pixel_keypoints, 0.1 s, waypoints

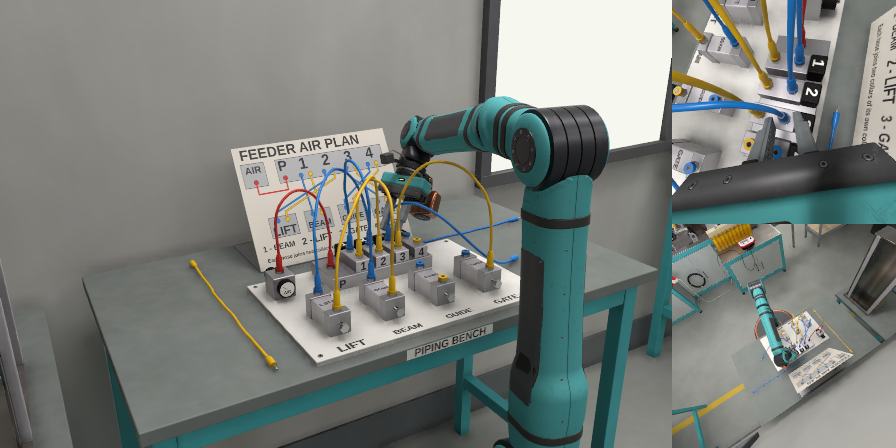R 125 5 1469, -34 93 -15, -79 -19 58, 26. Camera 623, -3 -94 -35

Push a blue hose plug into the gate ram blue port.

R575395496567470496550464496
